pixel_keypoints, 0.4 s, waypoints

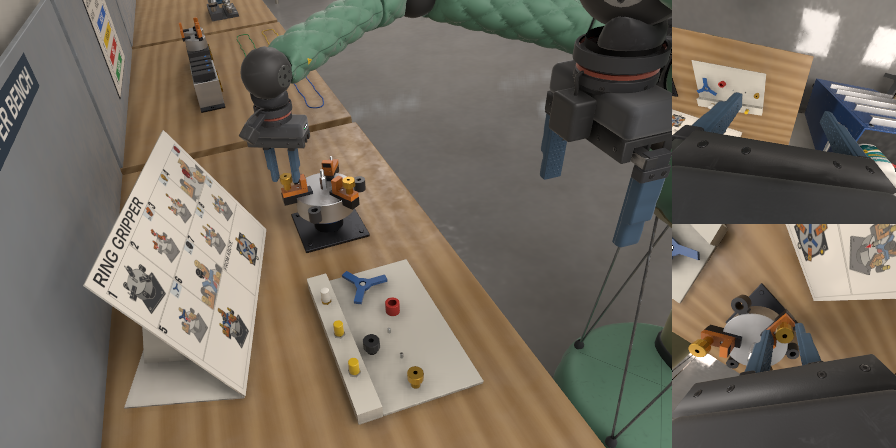R -100 -97 1022, 10 79 61, -97 -5 23, 32. L 246 -27 507, 10 79 61, 24 57 -78, 110. Camera 686, -10 -79 -61

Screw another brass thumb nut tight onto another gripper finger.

R439343499459417517438433482 L774283500792516500710410500
